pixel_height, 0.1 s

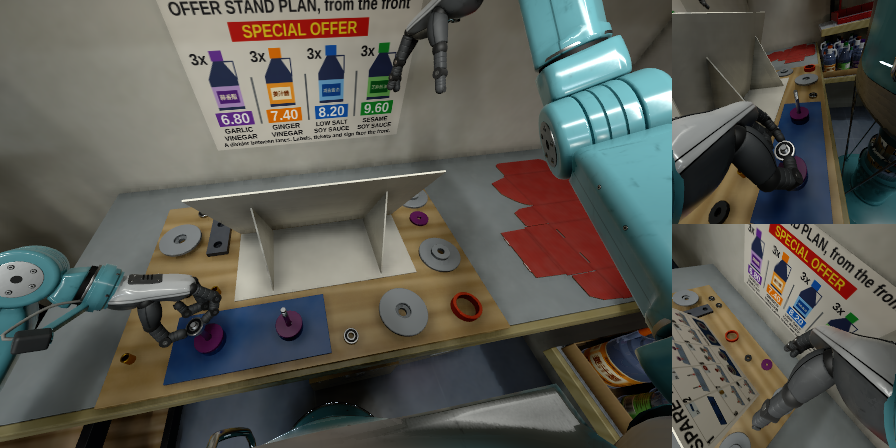R 142 166 479, -10 93 -35, -48 26 84, 96, tips 15 -12 123, 21 106 124, 4 106 125. L -234 432 140, 30 89 -35, -77 1 -64, 15, tips 17 -25 107, 18 -65 108, 6 -45 66. Base. Camera 526, 0 75 66, 100 0 0

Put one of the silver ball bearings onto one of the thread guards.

R414084361t500500500 L205333064500500500497t500499499i500503498m500500500
